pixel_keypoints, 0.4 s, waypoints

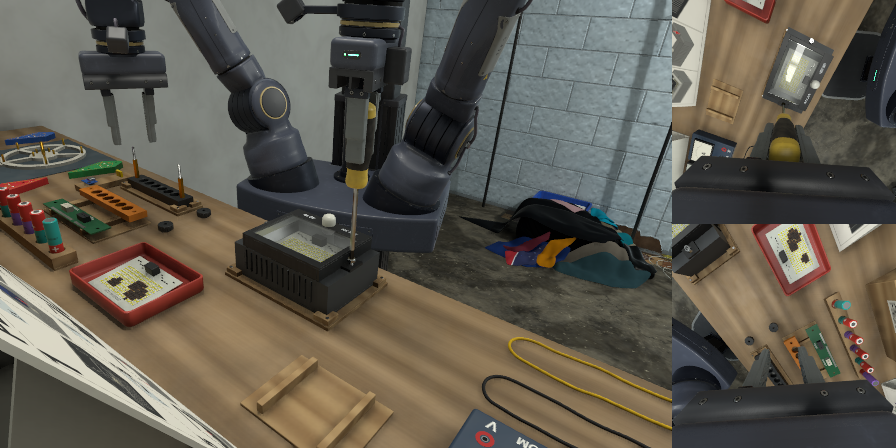R -314 -139 698, -5 90 44, -89 16 -43, 39. L 29 -89 527, -5 90 43, 34 -39 86, 29. Base. Camera 1163, 5 -90 -43

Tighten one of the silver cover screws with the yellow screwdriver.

R286244500319364500278368500 L533227500532390467516392536 B500500500
